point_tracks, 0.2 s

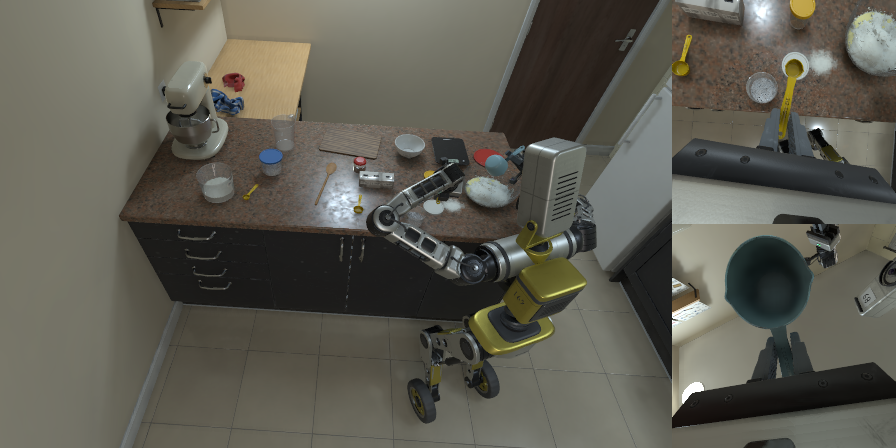R 732 -289 1610, -77 -22 -60, 29 72 -63, 19. L 386 -102 1437, 5 26 96, 98 16 -9, 13. Base. Camera 1213, 3 -67 -74
0: (522.9, 163.2, 1.682)
1: (506.7, 151.4, 1.622)
2: (512.0, 157.1, 1.597)
10: (445.3, 184.0, 1.321)
11: (442.5, 196.3, 1.435)
12: (433.5, 195.0, 1.439)
base: (0.000, 0.000, 0.000)

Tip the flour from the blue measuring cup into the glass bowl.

0: (522.8, 162.6, 1.678)
1: (507.0, 152.8, 1.614)
2: (509.8, 155.7, 1.602)
10: (445.3, 184.1, 1.321)
11: (440.7, 196.1, 1.436)
12: (435.3, 195.3, 1.438)
